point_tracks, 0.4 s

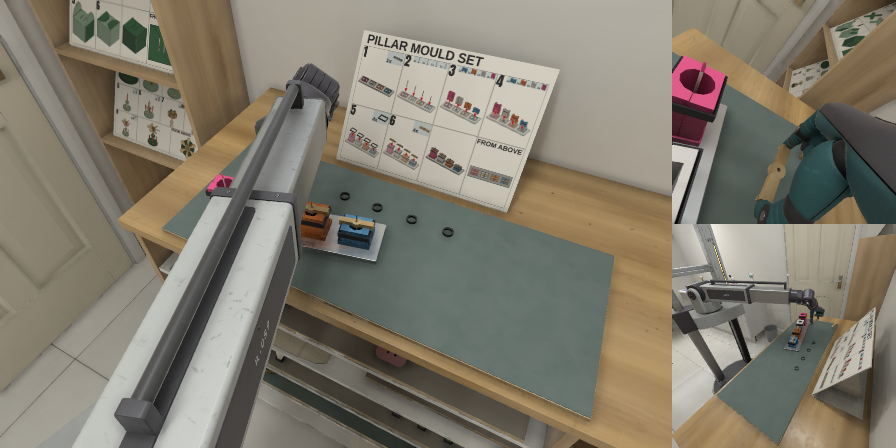R -128 -141 953, 2 67 74, -76 -47 44, 37, tips 15 7 122, 15 85 123, 7 32 70, -8 29 65, -17 31 56. Base. Camera 710, -3 -67 -74
0: (268.1, 109.6, 0.864)
1: (284.9, 162.9, 0.940)
2: (266.3, 152.2, 0.966)
3: (0.015, 0.007, 0.122)
4: (0.015, 0.085, 0.123)
5: (0.007, 0.032, 0.070)
6: (-0.008, 0.029, 0.065)
7: (-0.017, 0.031, 0.056)
base: (0.000, 0.000, 0.000)

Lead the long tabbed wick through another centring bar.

0: (256.0, 118.0, 0.778)
1: (274.9, 172.4, 0.862)
2: (255.6, 168.1, 0.871)
3: (0.015, 0.021, 0.121)
4: (0.015, 0.074, 0.124)
5: (0.007, 0.032, 0.069)
6: (-0.008, 0.029, 0.063)
7: (-0.016, 0.030, 0.057)
